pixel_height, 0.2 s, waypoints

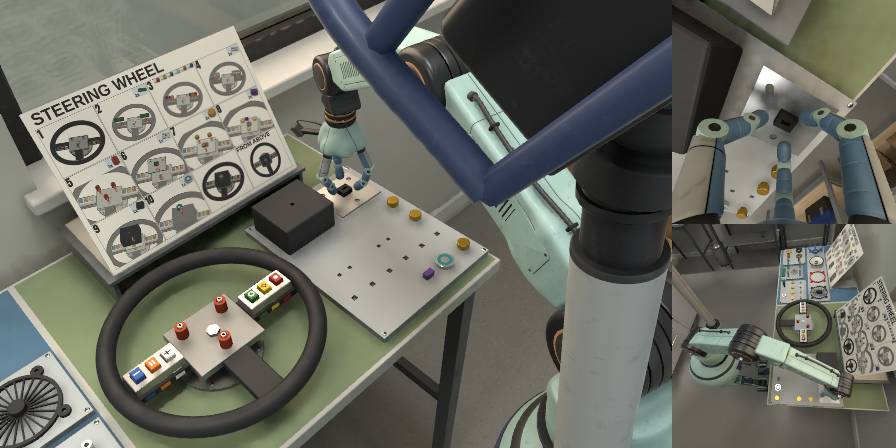R -22 789 985, 0 100 0, 72 0 69, 42, tips 0 -29 147, 25 14 147, -25 15 146. Base. Camera 823, -3 68 74, 100 5 0

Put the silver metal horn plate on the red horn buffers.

R343183029500500500499t500500500i500501500m500500500 B500500500
